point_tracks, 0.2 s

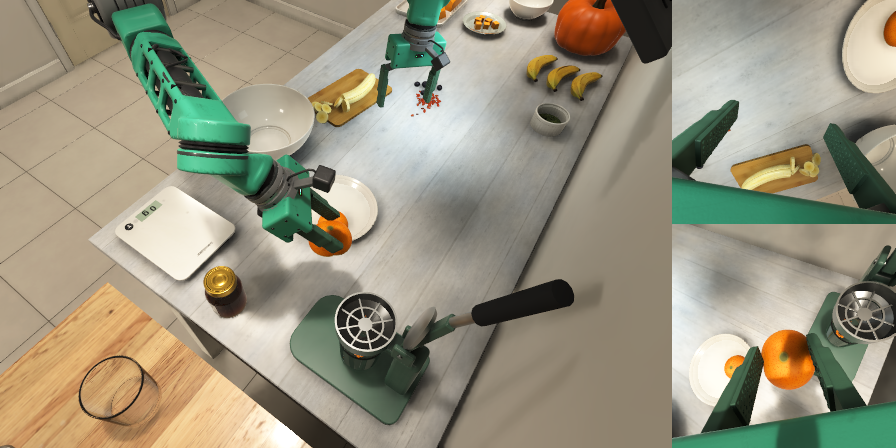R -1 13 652, 60 44 67, 8 80 -59, 51. L 156 -288 931, -7 64 76, -96 15 -22, 104. Base. Camera 1564, 2 -58 -82
0: (282.9, 194.7, 0.571)
1: (332.6, 213.5, 0.673)
2: (336.1, 249.5, 0.631)
10: (414.9, 45.8, 0.839)
11: (377.9, 99.4, 0.917)
12: (428.2, 94.6, 0.944)
base: (0.000, 0.000, 0.000)

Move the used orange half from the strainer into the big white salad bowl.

0: (271.1, 171.8, 0.600)
1: (316.3, 190.3, 0.706)
2: (324.6, 217.0, 0.671)
10: (414.7, 45.7, 0.839)
11: (377.8, 99.4, 0.917)
12: (428.2, 94.5, 0.944)
